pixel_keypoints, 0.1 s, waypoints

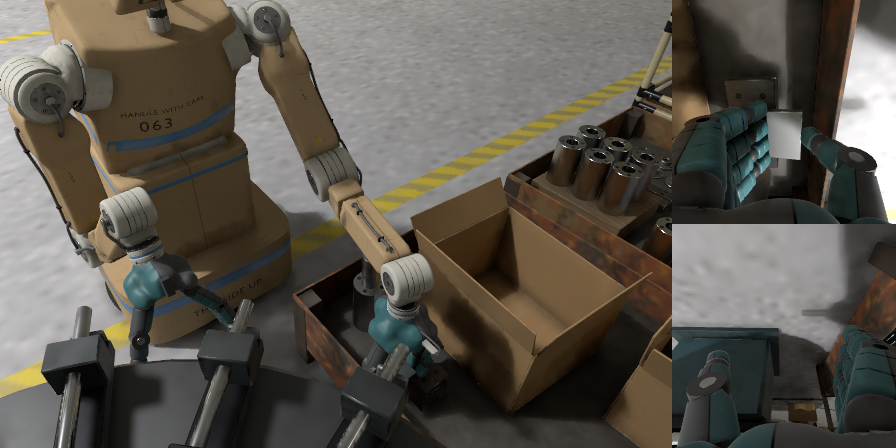R -281 222 955, 28 91 31, 80 -40 45, 156, tips 0 -96 181, 43 93 184, 14 93 184, -14 93 184, -43 93 184. L 127 292 1078, 1 74 67, -80 41 -44, 45, tips 0 37 180, 43 -34 184, 14 -34 184, -14 -34 184, -43 -34 184. Camera 1167, 0 -75 -66

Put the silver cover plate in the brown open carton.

R325592499305712501392640500 L562654497548715500566696494t500488497i500507499m500506499r500506499l500507499
